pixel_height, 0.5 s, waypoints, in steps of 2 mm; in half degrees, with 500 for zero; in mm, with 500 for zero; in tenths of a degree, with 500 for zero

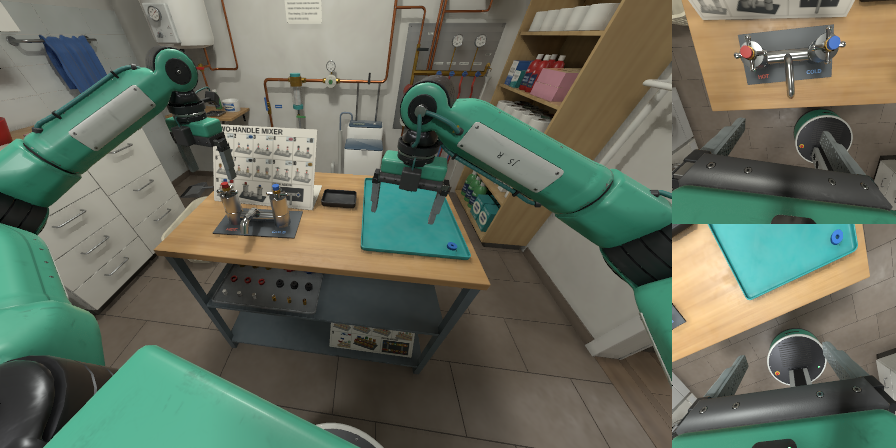R 144 291 386, 0 100 0, 94 0 -35, 110. L -311 261 516, 0 100 0, 94 0 -35, 110. Base. Camera 1356, 0 65 76, 100 0 0

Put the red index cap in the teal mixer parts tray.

R401210531499500500500 L213169546499500500500 B594500500
